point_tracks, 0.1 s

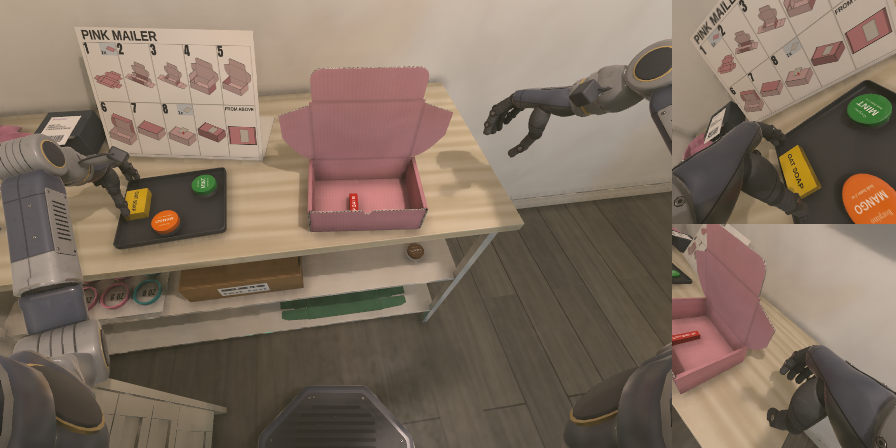R 336 -171 620, -21 56 80, -45 -78 43, 51, tips 15 14 124, 21 80 125, 4 80 125, -13 81 122, -28 83 109. L -473 -72 698, 0 57 82, 23 80 -55, 93, tips 15 7 125, 24 -101 125, 7 -101 125, -10 -40 66, -21 -39 60. Base. Head 0 55. Camera 593, 0 -57 -82
0: (546.4, 83.5, 0.524)
1: (513.8, 150.5, 0.604)
2: (489.5, 127.1, 0.635)
3: (0.015, 0.014, 0.124)
4: (0.021, 0.080, 0.125)
5: (0.004, 0.080, 0.125)
6: (-0.013, 0.081, 0.122)
7: (-0.028, 0.083, 0.109)
10: (92.9, 151.1, 0.599)
11: (123.5, 210.6, 0.667)
12: (130.7, 173.7, 0.729)
13: (0.015, 0.007, 0.125)
14: (0.024, -0.101, 0.125)
15: (0.007, -0.101, 0.125)
16: (-0.010, -0.040, 0.066)
17: (-0.021, -0.039, 0.060)
base: (0.000, 0.000, 0.000)
head: (0.003, 0.966)

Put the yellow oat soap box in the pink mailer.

0: (546.5, 83.5, 0.524)
1: (513.8, 150.5, 0.604)
2: (489.5, 127.0, 0.635)
3: (0.015, 0.013, 0.124)
4: (0.020, 0.081, 0.125)
5: (0.004, 0.079, 0.125)
6: (-0.013, 0.082, 0.122)
7: (-0.028, 0.084, 0.109)
10: (96.9, 155.2, 0.609)
11: (126.7, 213.4, 0.677)
12: (133.5, 176.7, 0.739)
16: (-0.010, -0.041, 0.066)
